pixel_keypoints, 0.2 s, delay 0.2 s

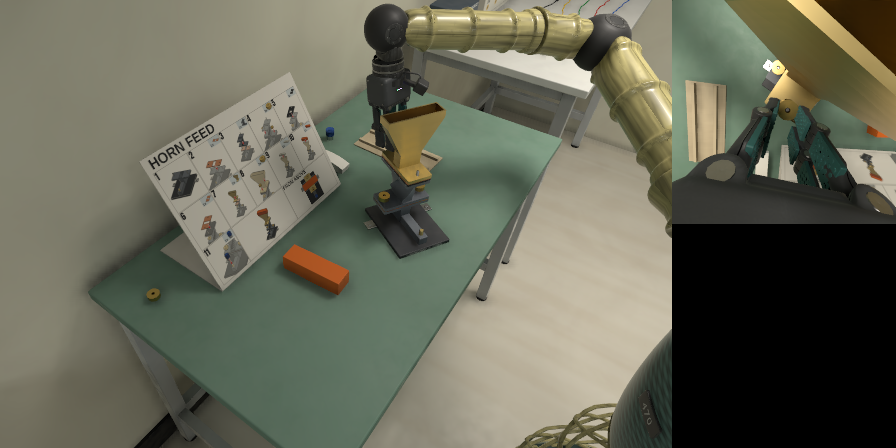R 120 -189 1037, 10 79 61, -73 48 -49, 23. Base. Camera 781, 1 -71 -70

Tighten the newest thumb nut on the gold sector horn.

R552291503560367498548374505 B500500500
